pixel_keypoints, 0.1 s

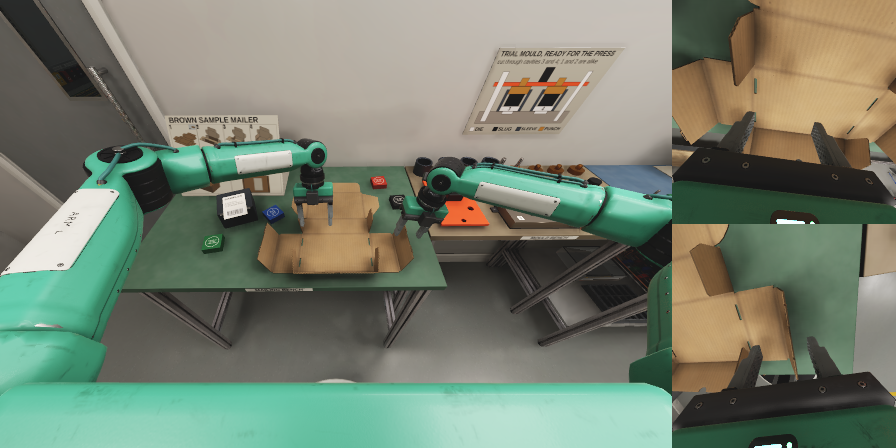R 217 25 672, -18 66 73, 98 11 14, 60. L -62 -8 701, 3 87 49, 100 -2 -2, 77. Base. Head 0 48. Camera 616, 0 -67 -75

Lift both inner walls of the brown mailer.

R590466497559508499584511497 L457441456478493475450495476 B500500500
